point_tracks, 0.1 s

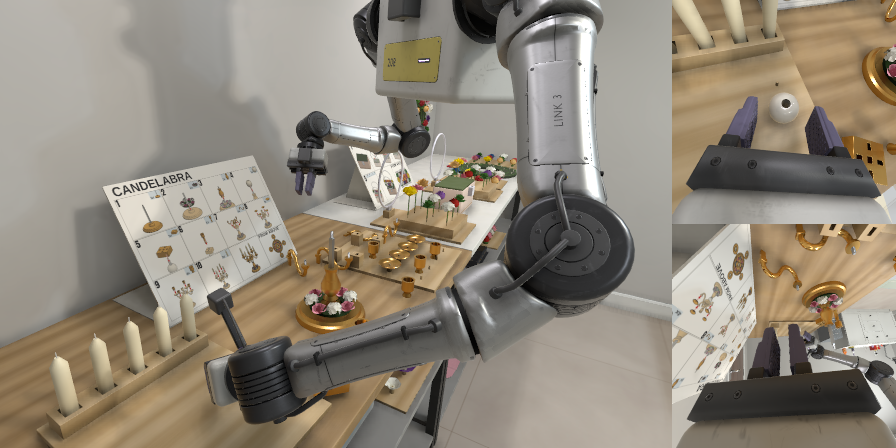R -83 -91 1034, -12 96 -25, 98 8 -17, 15. L -149 213 592, -42 25 87, 87 -15 47, 60. Base. Camera 473, 2 -94 -34
0: (309.4, 145.4, 1.063)
1: (296.5, 187.4, 1.037)
2: (309.5, 188.3, 1.031)
10: (254.8, 373.3, 0.488)
11: (260.4, 358.9, 0.611)
12: (206.6, 376.5, 0.573)
base: (0.000, 0.000, 0.000)

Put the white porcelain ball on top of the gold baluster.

0: (309.4, 145.3, 1.063)
1: (296.5, 187.4, 1.037)
2: (309.5, 188.3, 1.031)
10: (254.8, 373.9, 0.488)
11: (260.4, 359.4, 0.611)
12: (206.7, 377.1, 0.573)
